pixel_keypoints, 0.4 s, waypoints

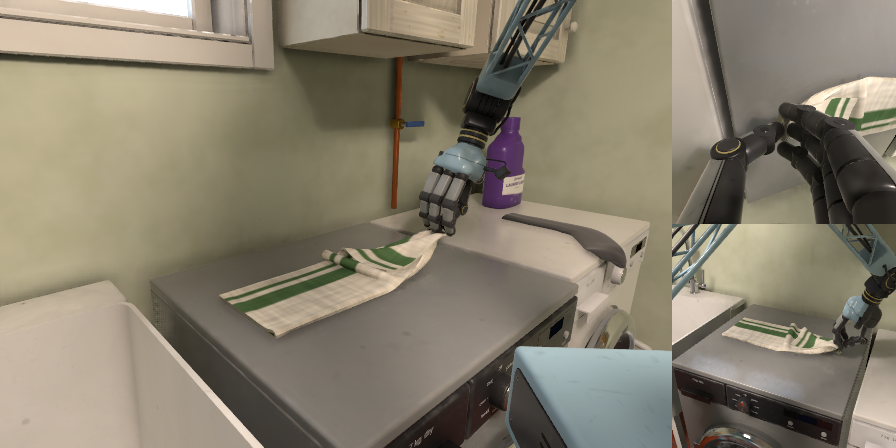R 232 -3 907, -32 94 12, -70 -15 -70, 1, tips 0 -11 176, 30 2 176, 0 13 180, -30 1 176. Camera 326, 0 -96 -28

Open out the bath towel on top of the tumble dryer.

R625378434598455463594453468t500510495i500500500m500488496r500500500
